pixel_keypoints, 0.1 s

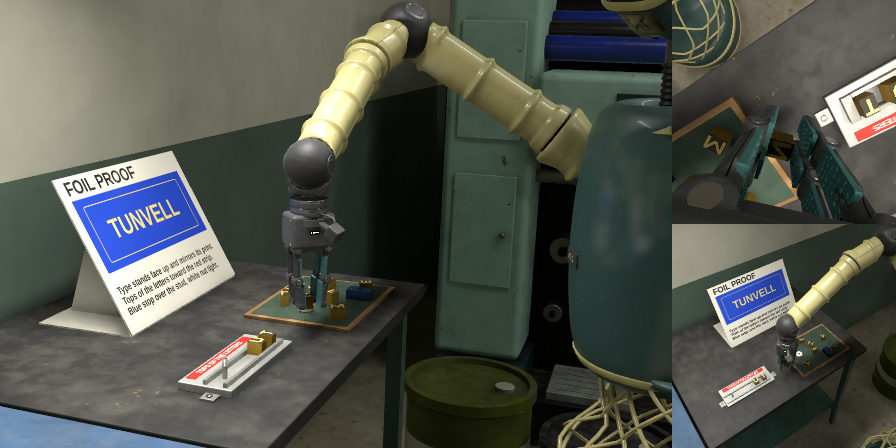R -49 123 1542, -2 98 22, -92 7 -38, 25. Base. Camera 536, 2 -98 -22

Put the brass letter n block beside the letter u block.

R453514467462617463441617472 B500500500
